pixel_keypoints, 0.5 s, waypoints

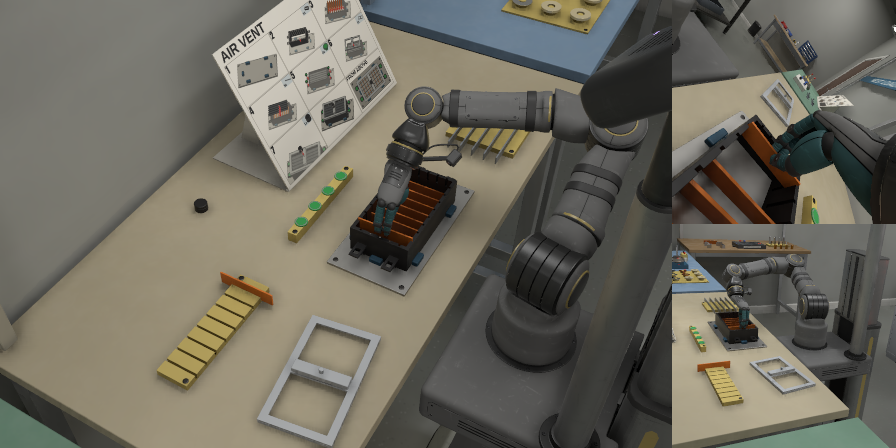R 85 5 1387, -16 78 61, -44 50 -75, 0, tips 13 32 104, 20 45 105, 6 44 105. Base. Camera 1922, -2 -70 -71

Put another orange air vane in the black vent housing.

R566418514550503504545509503t500503500i500499500m500498500
